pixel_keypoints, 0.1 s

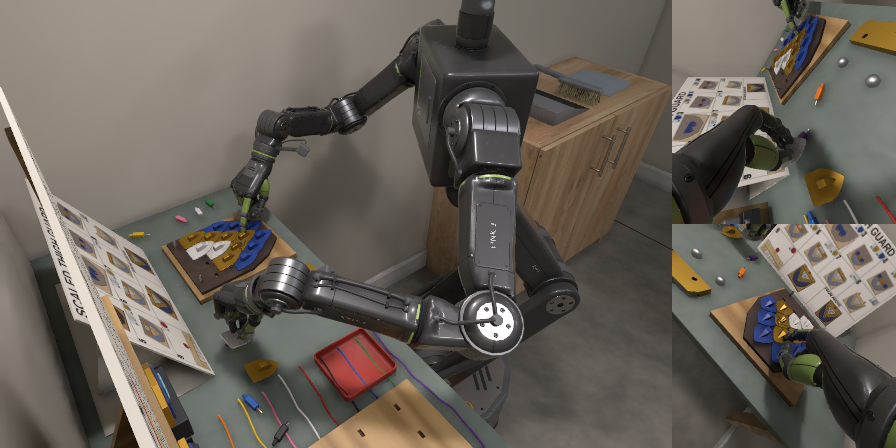R -194 -21 1177, 0 80 60, -57 49 -66, 0, tips 33 78 94, 28 109 122, 5 40 64, -10 37 59, -22 38 55. L -171 190 865, -24 83 51, 59 54 -60, 5, tips 15 -38 125, 24 -57 126, 6 -58 126, -10 -42 56, -22 -42 51. Base. Camera 753, -2 -78 -63

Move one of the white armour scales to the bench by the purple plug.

R416428504425486506419491506t500500500i499493502m500500500r500500500l500500500 L417597515411676516405666512t502481492i498508496m500510496r500500500l501501501 B500500500
